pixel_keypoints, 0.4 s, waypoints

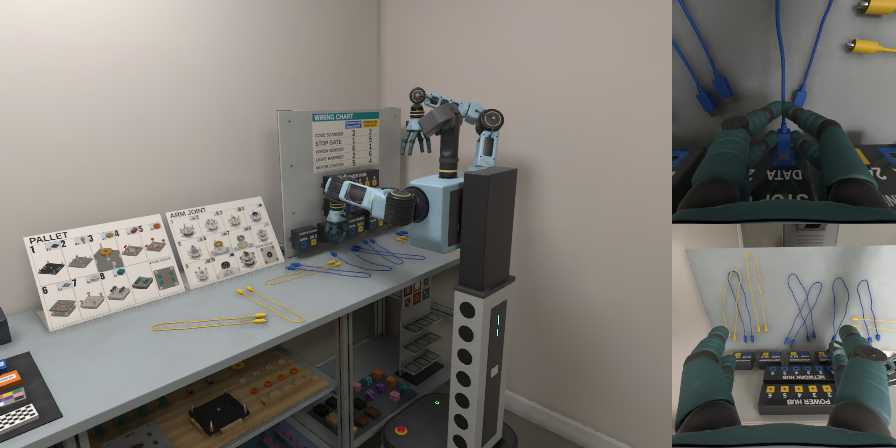R 335 -305 1857, 2 97 25, -73 18 -65, 112, tips 19 -66 131, 19 66 131, -19 66 131, -19 -66 131. L 5 66 1951, 0 96 26, -75 18 -64, 0, tips 19 2 131, 19 -7 133, -19 -13 131, -19 13 131. Base. Camera 626, -2 -97 -25

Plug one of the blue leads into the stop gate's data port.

R579346500588388500569392500 L499480501496520503500518503t500472481i500541466m500538473r500462473 B500500500
